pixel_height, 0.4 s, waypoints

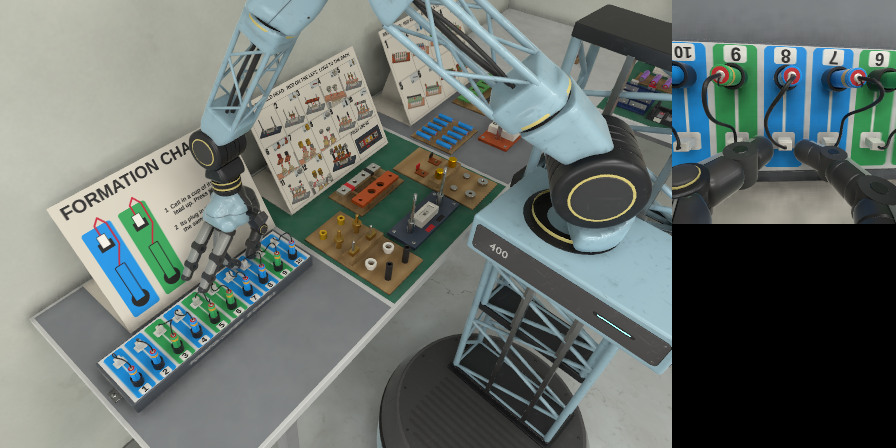R -202 850 757, 7 98 -16, -67 -7 -74, 17, tips 0 -22 175, 30 124 157, 0 19 178, -30 125 157. Base. Camera 915, 0 70 71, 100 -1 0

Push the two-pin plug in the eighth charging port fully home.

R243256064501501499501t500500500i500500500m500499500r500500500 B500500500
